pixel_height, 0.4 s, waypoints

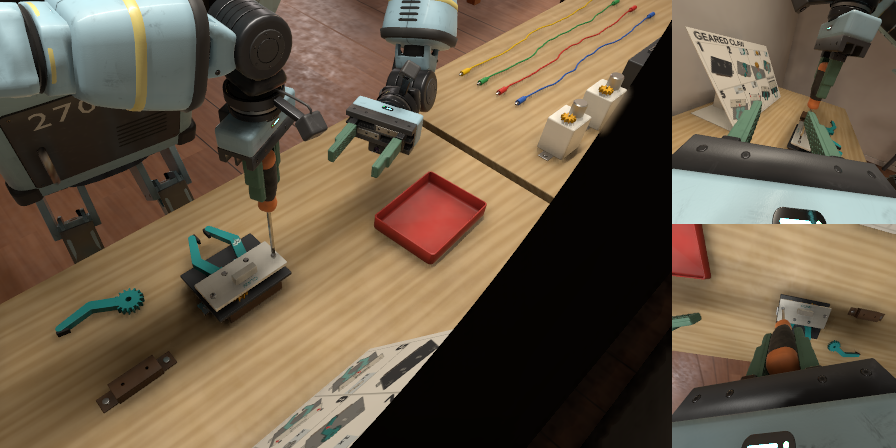R -86 476 510, 0 100 0, -40 0 -92, 29. L 38 491 579, -48 0 -88, -88 1 48, 60. Base. Camera 688, 1 74 68, 100 -2 0

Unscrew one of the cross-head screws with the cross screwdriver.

R263181213500574500471 L354158197
